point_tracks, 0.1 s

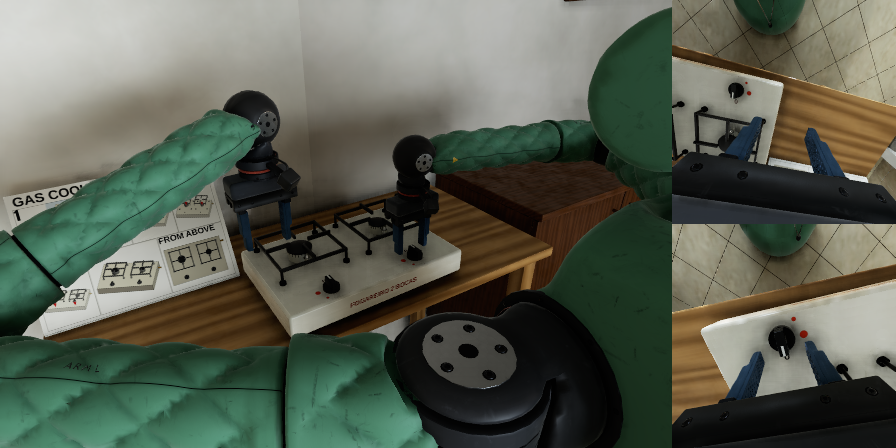R 170 45 984, 5 88 47, -87 27 -42, 57. L -121 23 764, 5 88 47, -87 27 -42, 60. Camera 1408, -5 -88 -47
0: (411.6, 194.9, 0.927)
1: (423.0, 238.2, 1.000)
2: (395.9, 248.1, 0.967)
10: (257.8, 172.7, 0.707)
11: (244.9, 242.8, 0.747)
12: (287.4, 229.9, 0.781)

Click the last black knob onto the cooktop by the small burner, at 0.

0: (411.4, 195.0, 0.927)
1: (423.2, 238.2, 1.000)
2: (395.3, 248.4, 0.966)
10: (257.7, 172.7, 0.707)
11: (244.9, 242.9, 0.748)
12: (287.3, 230.0, 0.781)
